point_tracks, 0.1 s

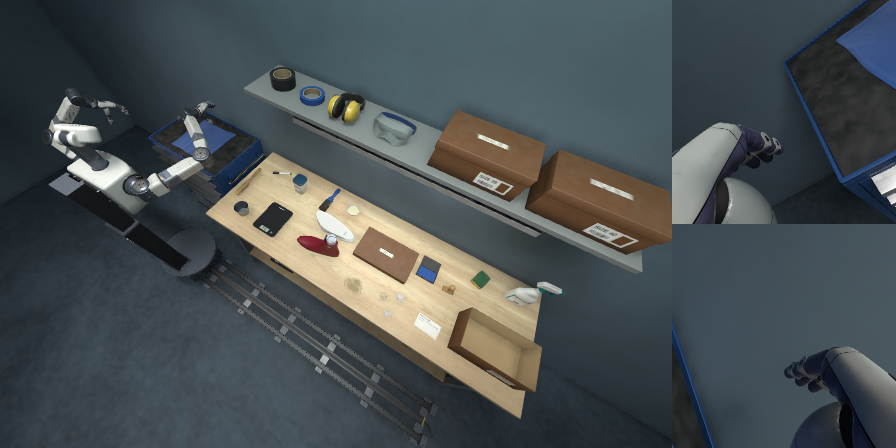R -865 -759 1654, 35 4 94, -9 -99 8, 96, tips 15 -12 123, 21 106 124, 4 106 125, -13 107 122, -28 104 102. L -1430 -698 1570, -5 50 87, -46 76 -46, 96, tips 15 12 123, 21 -106 124, 4 -106 125, -13 -107 122, -28 -104 102. Base. Camera 1342, 5 -50 -87
0: (195.1, 105.0, 1.542)
1: (211.0, 121.8, 1.649)
2: (210.2, 105.9, 1.659)
3: (0.015, -0.012, 0.123)
4: (0.021, 0.106, 0.124)
5: (0.004, 0.106, 0.125)
6: (-0.013, 0.107, 0.122)
7: (-0.028, 0.104, 0.102)
10: (103.9, 100.1, 1.466)
11: (110.4, 122.2, 1.543)
12: (126.0, 112.5, 1.596)
13: (0.015, 0.012, 0.123)
14: (0.021, -0.106, 0.124)
15: (0.004, -0.106, 0.125)
16: (-0.013, -0.107, 0.122)
17: (-0.028, -0.104, 0.102)
base: (0.000, 0.000, 0.000)

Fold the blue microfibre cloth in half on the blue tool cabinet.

0: (202.0, 109.1, 1.559)
1: (211.4, 128.7, 1.657)
2: (216.8, 114.8, 1.686)
10: (104.0, 100.3, 1.467)
11: (110.6, 122.4, 1.544)
12: (126.1, 112.7, 1.597)
